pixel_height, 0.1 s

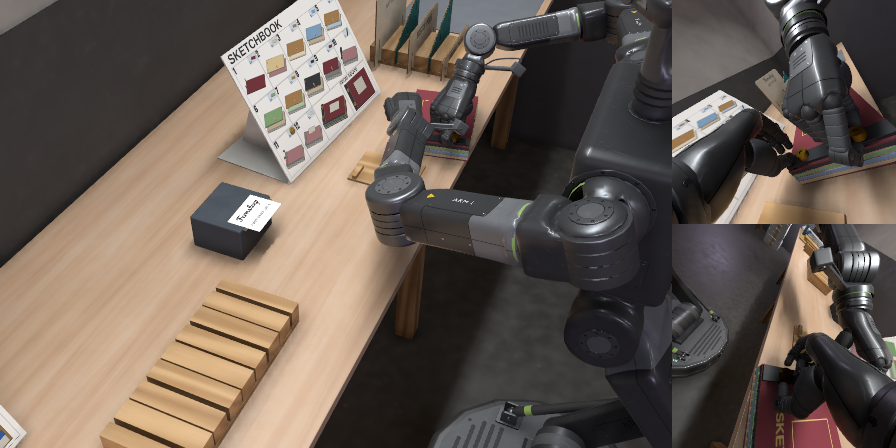R 255 979 1386, -3 100 -4, -56 -5 -83, 15, tips 13 26 107, 17 67 108, 7 44 67, -10 40 59, -21 40 54. L 158 954 1416, 1 86 50, -1 50 -86, 3, tips 15 -38 124, 21 -56 126, 4 -56 125, -12 -57 122, -27 -59 109. Base. Camera 1016, 0 66 75, 100 0 0

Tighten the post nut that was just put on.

R452141039500488500499t504501499i500500500m500499506r500500506l500499504 L407126058500500500506t500506501i500500500m500500500r500500500l500500500 B500500500
